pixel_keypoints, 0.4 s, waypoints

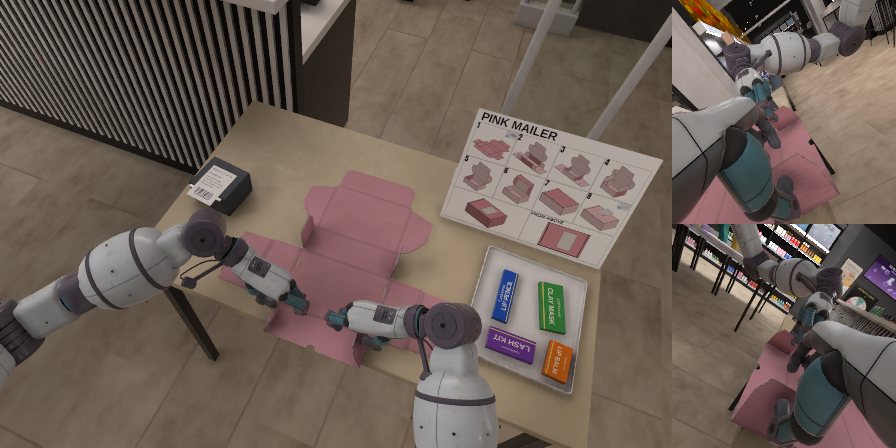R 32 240 972, -32 44 84, -87 -48 -9, 27, tips 24 26 132, 25 93 135, 9 54 93. L -111 190 1000, 26 64 73, -89 -13 43, 27, tips 23 -26 133, 24 -93 135, 8 -54 93. Base. Camera 993, 3 -56 -83

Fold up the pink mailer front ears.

R536653528510669524492650509t500495504i500501500m500500500 L429591529453635513471637500t501503502i500500500m500500501 B500500500
